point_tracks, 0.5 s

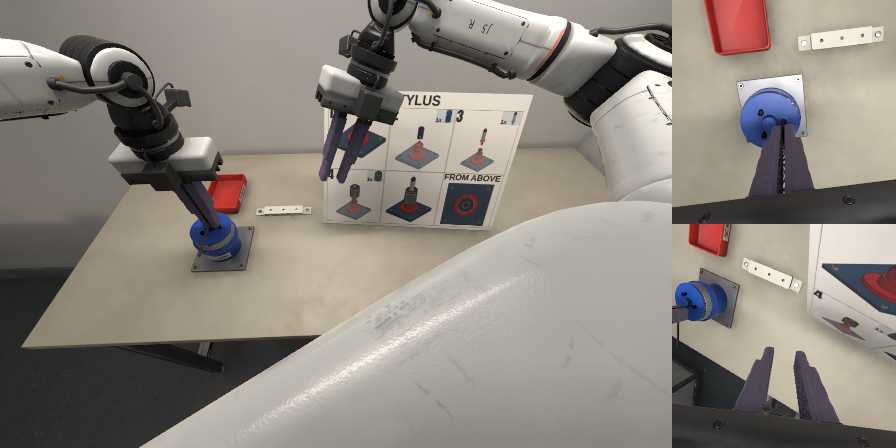R -6 -97 461, -31 74 60, 91 5 41, 26. L -245 -9 466, 0 60 80, 100 -6 4, 3. Base. Head -30 53. Camera 491, 0 -60 -80
0: (354.2, 109.8, 0.389)
1: (320.8, 171.5, 0.452)
2: (342.7, 174.7, 0.471)
10: (177.1, 171.0, 0.370)
11: (215.8, 218.1, 0.467)
12: (203.7, 218.8, 0.466)
base: (0.000, 0.000, 0.000)
head: (-0.527, 0.926)

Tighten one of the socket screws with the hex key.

0: (354.2, 109.7, 0.389)
1: (320.8, 171.4, 0.452)
2: (342.7, 174.6, 0.471)
10: (177.2, 172.8, 0.370)
11: (215.1, 219.7, 0.466)
12: (204.7, 220.3, 0.465)
head: (-0.526, 0.925)
